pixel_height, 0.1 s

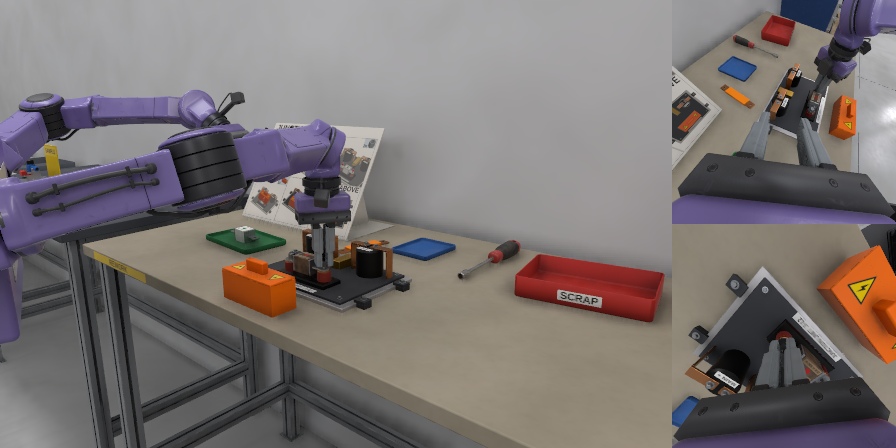R -30 316 968, 0 100 -1, -98 -1 -21, 9. L -173 175 1190, 71 58 -40, -49 -1 -87, 40. Base. Camera 381, -1 25 97, 100 2 0

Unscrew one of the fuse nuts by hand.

R323258065501429500491 L257166206 B500500500
